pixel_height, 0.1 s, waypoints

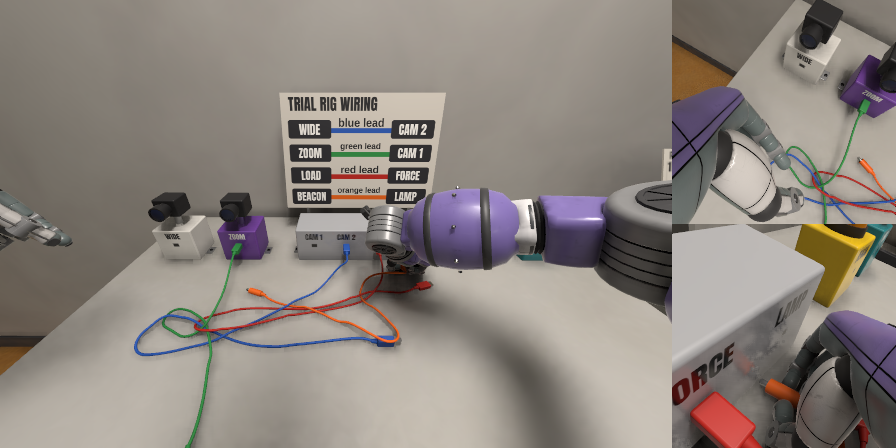R 166 395 425, -9 95 29, 96 0 29, 3, tips 17 33 106, 18 59 108, 7 43 74, -10 41 66. L -335 151 217, 66 75 5, 61 -50 -61, 10, tips 15 -29 124, 15 -65 126, 6 -43 74, -10 -40 66. Base. Camera 393, 0 52 85, 100 0 0

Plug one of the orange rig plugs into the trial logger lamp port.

R401268000500500500497t501506497i501493496m500500498r500500497 L050236242499500499501t500500500i500500500m500500500r500500500 B500500500
